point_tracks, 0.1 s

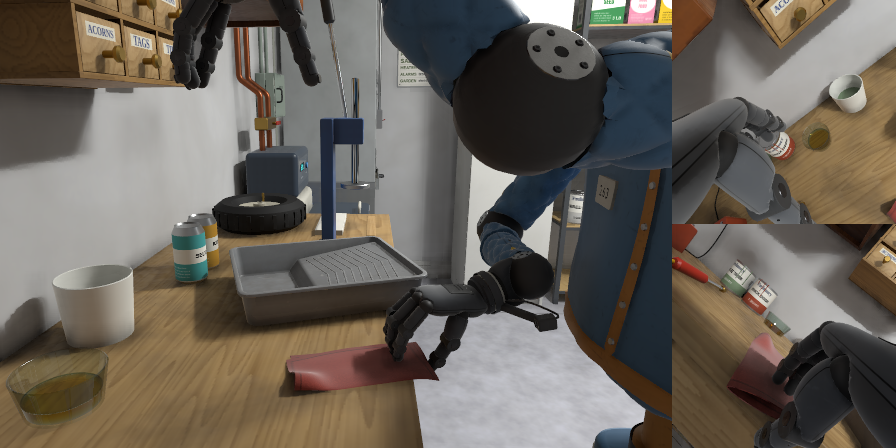R 104 189 704, -56 82 11, -80 -50 -33, 44, tips 17 1 124, 25 63 125, 6 60 125, -14 62 121. L -85 -153 492, 1 97 24, 100 1 -7, 96, tips 17 13 122, 29 -106 123, 6 -107 125, -18 -107 121. Camera 365, -1 -97 -24
0: (455.0, 286.1, 0.691)
1: (422.7, 361.4, 0.715)
2: (390.0, 343.3, 0.693)
3: (0.017, 0.001, 0.124)
4: (0.025, 0.063, 0.125)
5: (0.006, 0.060, 0.125)
6: (-0.014, 0.062, 0.121)
10: (245.9, -58.4, 0.463)
11: (308.5, 72.0, 0.488)
12: (196.3, 73.3, 0.496)
13: (0.017, 0.013, 0.122)
14: (0.029, -0.106, 0.123)
15: (0.006, -0.107, 0.125)
16: (-0.018, -0.107, 0.121)

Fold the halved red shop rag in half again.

0: (456.7, 285.4, 0.692)
1: (423.1, 360.0, 0.714)
2: (393.1, 343.4, 0.695)
3: (0.017, 0.002, 0.124)
4: (0.024, 0.057, 0.125)
5: (0.006, 0.054, 0.125)
6: (-0.013, 0.056, 0.120)
